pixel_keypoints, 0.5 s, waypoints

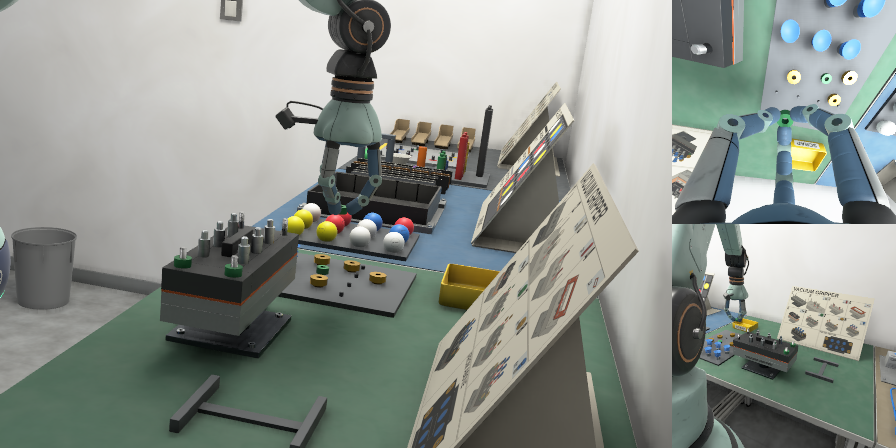R 7 -30 1188, -10 97 24, 51 -16 85, 14, tips 0 -13 147, 14 8 146, -13 8 146. Base. Camera 401, 10 -96 -24

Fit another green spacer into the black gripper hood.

R468314432460448437459445430t500508496i490494495m511493494
